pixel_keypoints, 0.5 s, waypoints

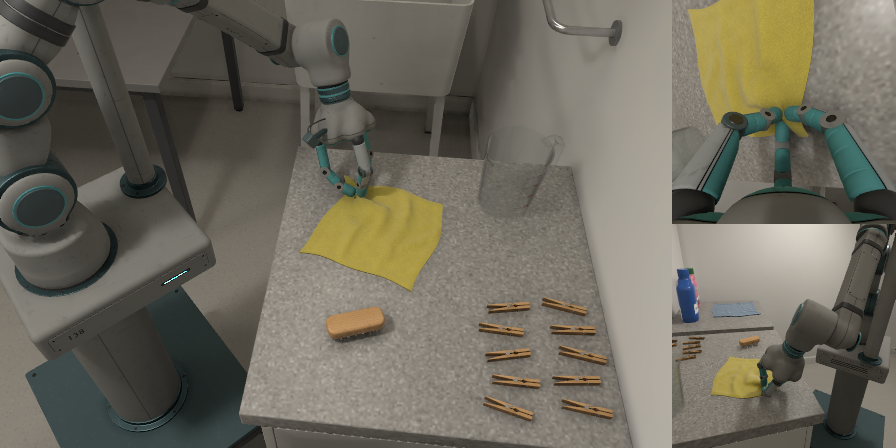R 42 -74 1148, 23 87 43, -44 -29 85, 8, tips 0 -13 179, 13 4 178, -14 5 178. Camera 1717, 0 -65 -76

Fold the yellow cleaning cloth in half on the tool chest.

R504360505520447506516444501t500510500i492499501m508499501
